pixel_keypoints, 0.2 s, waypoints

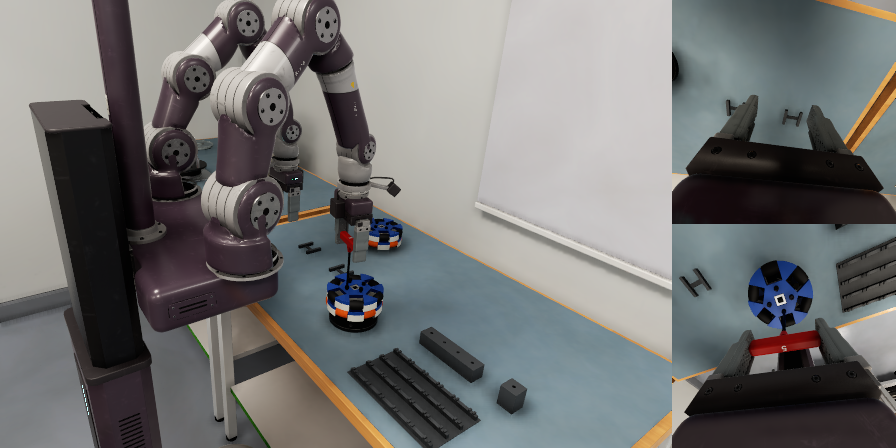R 31 50 1054, -4 91 40, 39 39 -83, 83. L -136 -34 1301, -5 91 40, -57 -36 74, 70. Base. Camera 669, 4 -91 -41

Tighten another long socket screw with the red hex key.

R516458501506521498521549505 L449417500 B500500500
